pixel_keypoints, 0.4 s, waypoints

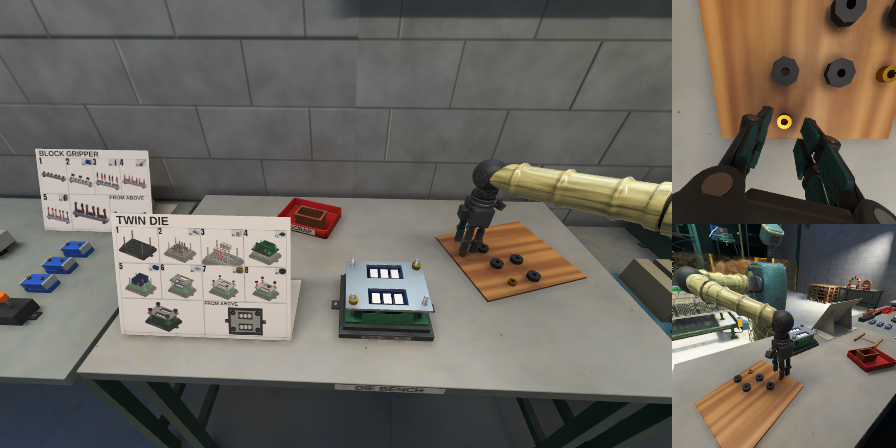R 403 56 898, 0 79 62, -3 61 -79, 39. Base. Camera 660, 0 -79 -62

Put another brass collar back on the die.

R637493526623530519628546529 B500500500
